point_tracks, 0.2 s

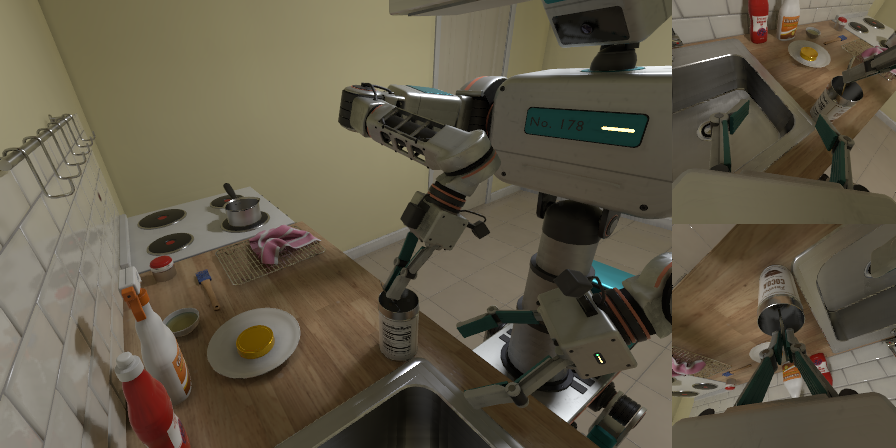R 109 120 618, -40 86 32, 20 42 -88, 8. L 198 200 481, -76 47 45, 23 -45 86, 112. Camera 1457, -8 -89 -44
0: (423.9, 232.7, 0.580)
1: (390.3, 282.4, 0.630)
2: (395.5, 291.1, 0.606)
10: (556.4, 333.2, 0.427)
11: (464.6, 326.3, 0.538)
12: (475.4, 400.0, 0.425)

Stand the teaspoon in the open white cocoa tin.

0: (425.2, 249.4, 0.597)
1: (392.3, 296.4, 0.648)
2: (397.5, 305.4, 0.623)
10: (557.0, 333.0, 0.426)
11: (465.0, 326.0, 0.537)
12: (475.9, 399.8, 0.424)
